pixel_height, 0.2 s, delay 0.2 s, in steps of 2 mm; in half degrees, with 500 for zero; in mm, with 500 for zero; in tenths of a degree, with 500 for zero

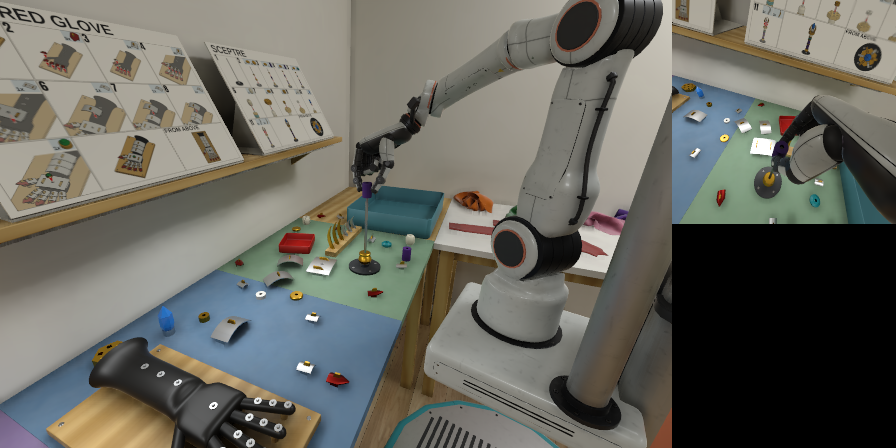R 90 238 881, -19 93 -32, -86 1 51, 10, tips 22 45 176, 22 88 177, 10 64 89, -14 61 79, -31 60 72. Base. Camera 1281, 0 37 93, 100 0 0

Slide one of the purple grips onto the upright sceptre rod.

R367188517500500500490t502516495i502486496m500500500r500500500l501500500
